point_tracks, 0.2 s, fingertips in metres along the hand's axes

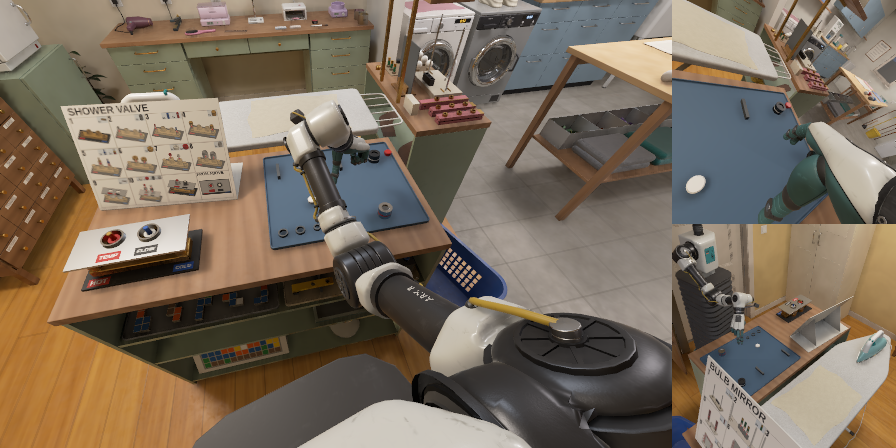R 28 -155 768, -1 63 77, 55 -64 53, 96, tips 15 -13 123, 23 106 124, 6 106 125, -10 40 66, -21 39 60. Base. Head -25 50. Camera 643, 0 -63 -77
0: (346.8, 129.6, 0.675)
1: (333.5, 179.5, 0.737)
2: (355.3, 157.3, 0.799)
3 thumb: (0.015, -0.013, 0.123)
4 index: (0.023, 0.106, 0.124)
5 middle: (0.006, 0.106, 0.125)
6 ring: (-0.010, 0.040, 0.066)
7 little: (-0.021, 0.039, 0.060)
base: (0.000, 0.000, 0.000)
head: (-0.437, 0.873)

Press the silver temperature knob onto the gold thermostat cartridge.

0: (346.8, 129.6, 0.675)
1: (333.6, 179.5, 0.737)
2: (355.4, 157.3, 0.799)
3 thumb: (0.015, -0.012, 0.123)
6 ring: (-0.010, 0.040, 0.067)
7 little: (-0.021, 0.038, 0.060)
base: (-0.002, -0.003, -0.073)
head: (-0.435, 0.873)
